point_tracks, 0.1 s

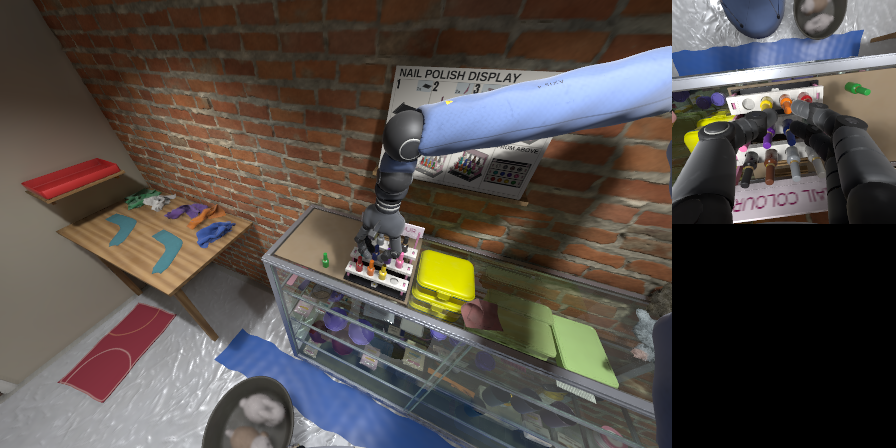R 119 89 674, -4 74 67, -82 -41 40, 16, tips 0 -20 177, 15 18 178, -15 19 178. Base. Head 0 40. Camera 1769, -1 -76 -65
0: (381.8, 223.0, 0.593)
1: (380.1, 255.2, 0.666)
2: (369.4, 249.7, 0.681)
3: (0.000, -0.020, 0.177)
4: (0.015, 0.018, 0.178)
5: (-0.015, 0.019, 0.178)
base: (0.000, 0.000, 0.000)
head: (-0.001, 0.701)

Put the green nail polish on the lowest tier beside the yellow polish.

0: (358.4, 220.0, 0.623)
1: (359.3, 251.2, 0.696)
2: (349.5, 246.0, 0.711)
base: (0.000, 0.000, -0.001)
head: (0.002, 0.701)
